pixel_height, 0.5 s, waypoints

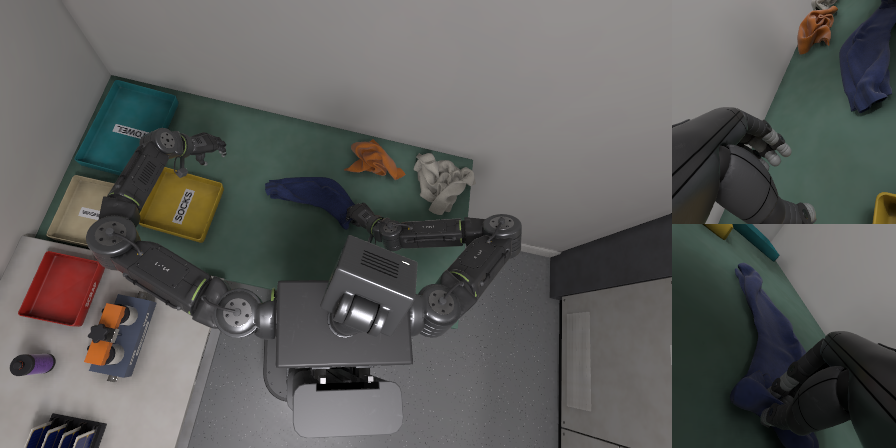R 179 1193 402, -18 96 20, -63 -27 72, 4, tips 13 27 106, 19 43 106, 4 43 107, -11 40 103, -24 40 92. L -254 1081 542, 7 100 5, -83 9 -55, 45, tips 13 -10 104, 18 -68 105, 3 -68 105, -10 -68 102, -23 -70 92. Base. Camera 1213, 10 95 30, 99 -11 0

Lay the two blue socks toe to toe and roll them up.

R348213038469500472496t501524492i498489496m500492496r500500499 L213157132500500500499t500500500i500499500m500500500r500500500l500500500 B500500500
